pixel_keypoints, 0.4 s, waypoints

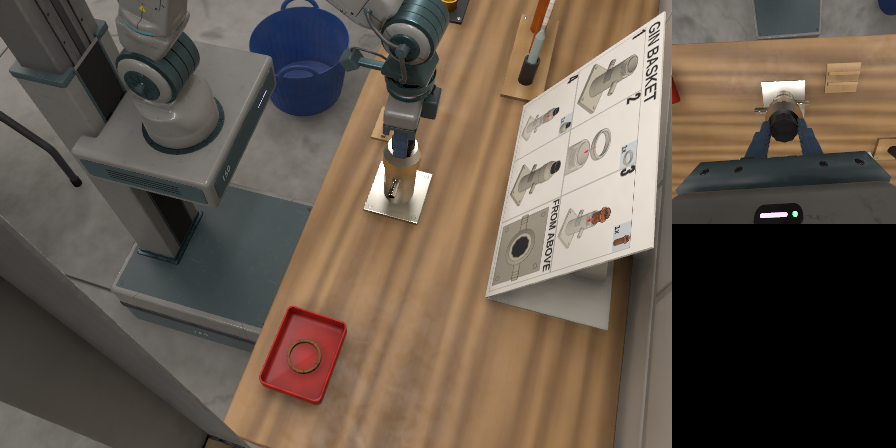R 107 -134 912, 4 49 87, 28 -84 46, 37. Camera 889, -4 -49 -87

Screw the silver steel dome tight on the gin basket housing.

R571293499562389503571356496
